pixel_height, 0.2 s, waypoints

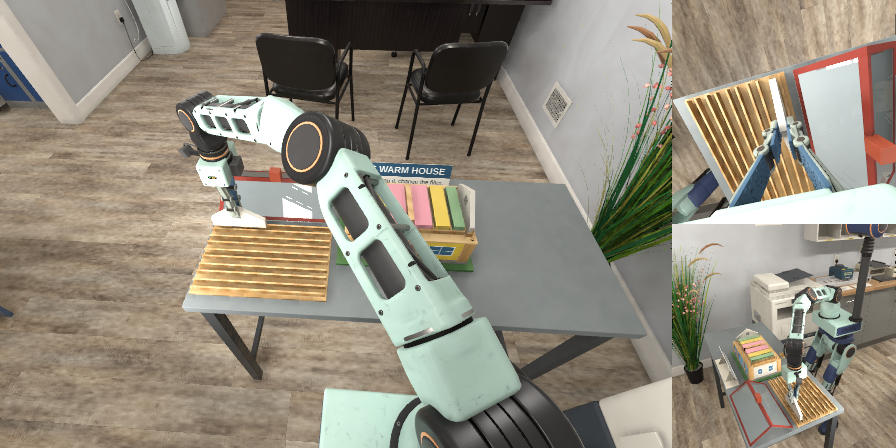R -268 637 568, 0 100 0, 6 0 100, 11. Base. Camera 731, 0 78 63, 100 0 0

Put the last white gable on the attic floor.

R232202113500500500489 B500500500
